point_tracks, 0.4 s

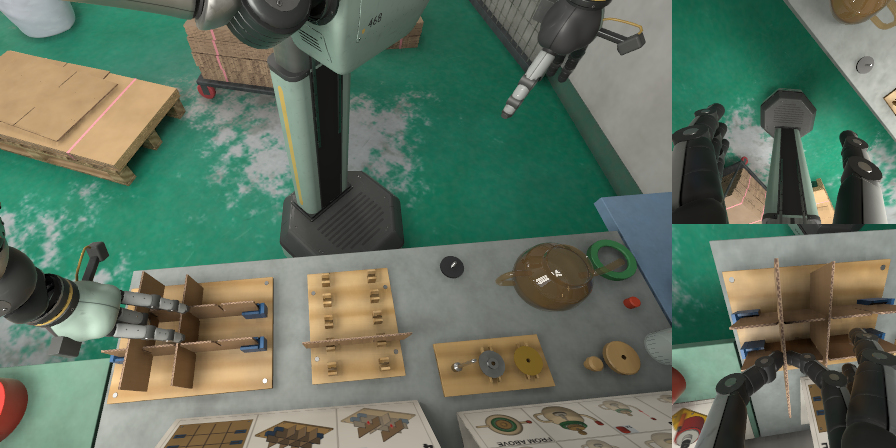R -330 167 543, 10 47 88, 99 -12 -5, 0, tips 0 -8 144, 23 79 145, 0 7 146, -23 77 145. L 348 -241 593, 1 49 87, -71 62 -33, 126, tips 0 76 145, 23 -74 147, 0 -74 147, -23 -74 147. Base. Camera 673, -1 -49 -87
0: (73.0, 307.9, 0.437)
1: (125.2, 326.9, 0.543)
2: (137.1, 325.6, 0.542)
3: (0.000, -0.008, 0.144)
4: (0.023, 0.079, 0.145)
5: (0.000, 0.007, 0.146)
6: (-0.023, 0.077, 0.145)
10: (573.3, 17.4, 0.488)
11: (509.6, 107.3, 0.569)
12: (552.3, 67.6, 0.618)
13: (0.000, 0.076, 0.145)
14: (0.023, -0.074, 0.147)
15: (0.000, -0.074, 0.147)
16: (-0.023, -0.074, 0.147)
base: (0.000, 0.000, 0.000)

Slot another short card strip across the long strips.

0: (77.8, 310.9, 0.448)
1: (129.4, 328.5, 0.554)
2: (140.9, 327.2, 0.553)
3: (0.000, 0.006, 0.137)
5: (0.000, -0.014, 0.134)
10: (573.4, 17.3, 0.489)
11: (509.7, 107.3, 0.569)
12: (552.3, 67.6, 0.618)
